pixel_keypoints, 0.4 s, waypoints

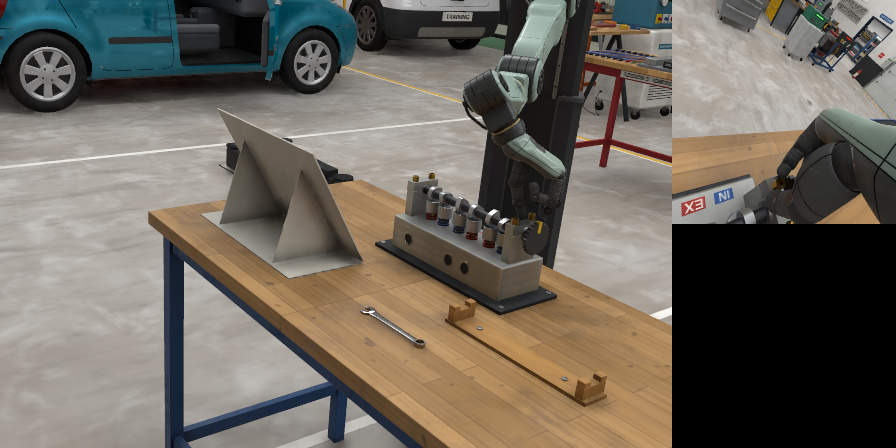R 391 -23 1587, -7 93 35, 98 13 -16, 8, tips 19 36 149, 21 76 150, 8 52 89, -14 48 79. Base. Camera 1549, 7 -93 -35

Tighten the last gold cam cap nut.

R704394500689480499700481500t500506500i501493500m500500500r500500499 B500500500
